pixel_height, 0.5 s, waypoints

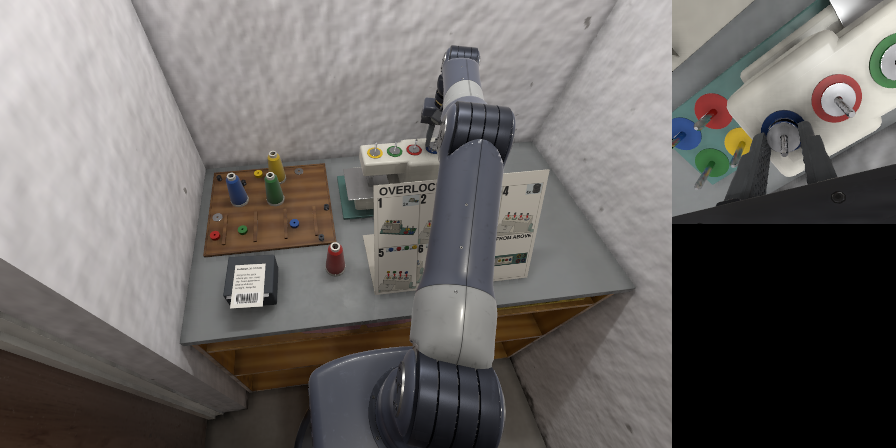R 276 610 722, 0 100 0, -98 0 20, 29. Base. Head -7 54. Camera 818, 0 81 59, 100 0 0

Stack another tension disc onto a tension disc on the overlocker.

R434143202500500500472 B500500500 E500500
